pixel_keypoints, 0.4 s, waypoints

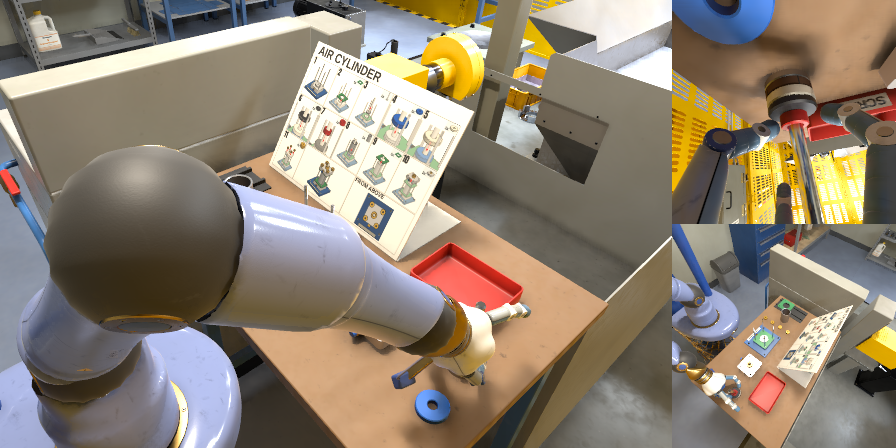R 206 178 718, 48 32 82, -6 -92 40, 79, tips 0 -14 147, 41 24 147, -71 41 147. Base. Camera 646, 3 -77 -64

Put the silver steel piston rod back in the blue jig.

R614665501643732502632633500t500499500i500500500m500500500
